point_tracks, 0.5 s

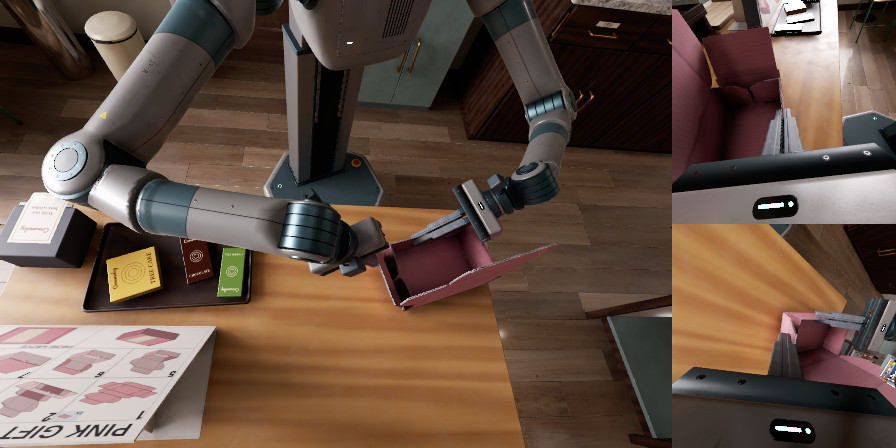R 77 74 621, 43 25 87, 86 -42 -30, 0. L 194 35 711, -81 45 38, -31 -87 38, 3. Base. Camera 1482, 11 -43 -90
0: (350.0, 248.9, 0.517)
1: (368.1, 260.8, 0.624)
2: (376.8, 257.1, 0.618)
10: (467.0, 214.4, 0.665)
11: (415.4, 233.8, 0.715)
12: (419.4, 242.3, 0.706)
base: (0.000, 0.000, 0.000)

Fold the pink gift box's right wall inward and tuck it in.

0: (352.6, 247.7, 0.517)
1: (369.4, 260.2, 0.624)
2: (378.1, 256.5, 0.619)
10: (465.1, 215.4, 0.667)
11: (413.6, 234.3, 0.717)
12: (417.3, 242.5, 0.709)
